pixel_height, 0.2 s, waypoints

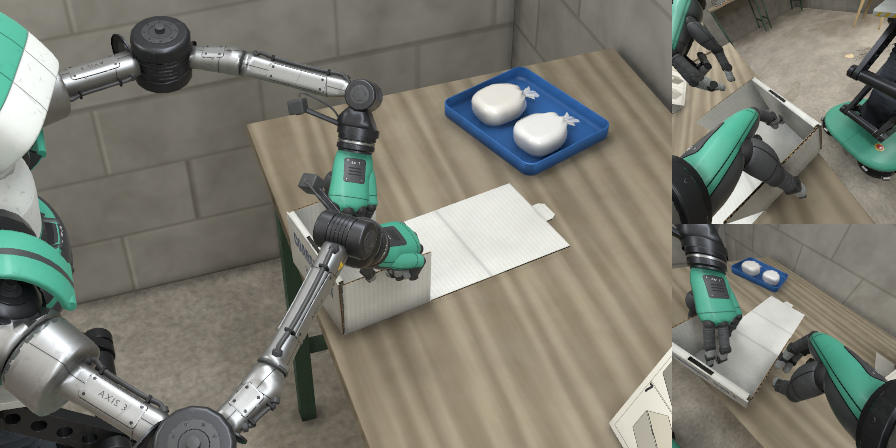R 3 1120 1168, -18 95 26, 82 0 57, 13, tips 15 32 124, 24 60 126, 6 61 125, -10 40 66, -21 39 60. L -77 1184 1330, -31 95 3, -7 -5 100, 96, tips 15 12 123, 24 -105 125, 6 -105 125, -10 -40 66, -21 -39 59. Base. Camera 1253, -4 66 75, 100 5 0

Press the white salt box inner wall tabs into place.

R385285108503500502493t500504500i500496500m500496500r500500500l500500500 L328230070t500500500i500499500m500500500r500500500l500500500 B500500500
